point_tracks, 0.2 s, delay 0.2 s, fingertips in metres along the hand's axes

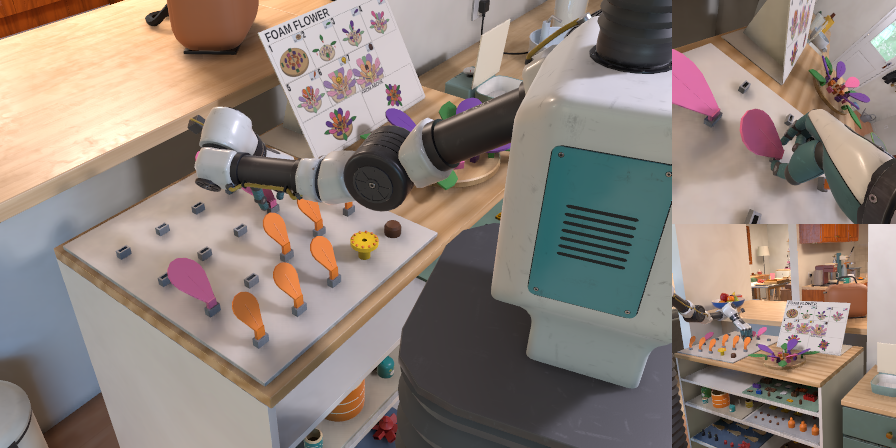R -123 -49 1311, 1 80 60, 64 -47 61, 15, tips 15 26 125, 16 69 125, 6 43 74, -10 40 66, -21 39 59. Base. Camera 774, -2 -81 -59
0: (266.6, 143.2, 1.240)
1: (264.8, 201.7, 1.300)
2: (277.5, 193.6, 1.322)
3 thumb: (0.015, 0.026, 0.125)
4 index: (0.016, 0.069, 0.125)
5 middle: (0.006, 0.043, 0.074)
6 ring: (-0.010, 0.040, 0.066)
7 little: (-0.021, 0.039, 0.059)
base: (0.000, 0.000, 0.000)

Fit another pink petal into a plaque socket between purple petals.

0: (266.8, 143.1, 1.240)
1: (267.0, 200.3, 1.304)
2: (275.7, 194.7, 1.319)
3 thumb: (0.015, 0.035, 0.125)
4 index: (0.016, 0.062, 0.125)
6 ring: (-0.010, 0.041, 0.065)
